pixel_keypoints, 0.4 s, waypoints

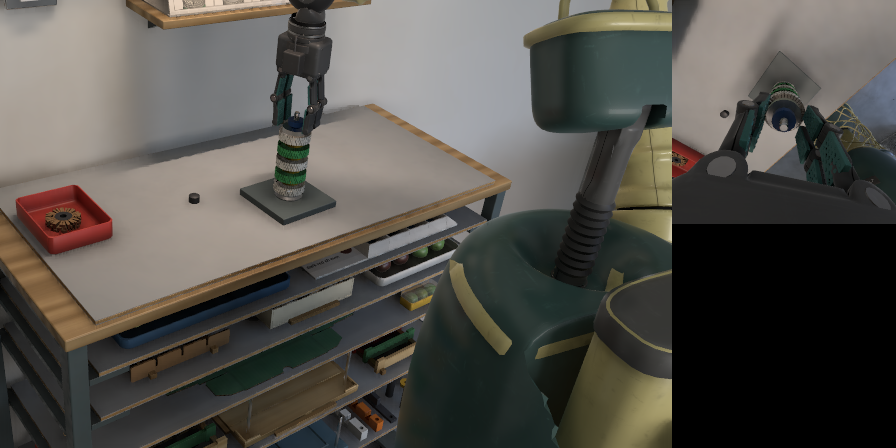R -69 -190 1398, -13 84 52, 90 32 -30, 46. Camera 756, 12 -85 -52

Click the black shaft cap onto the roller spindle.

R468215487
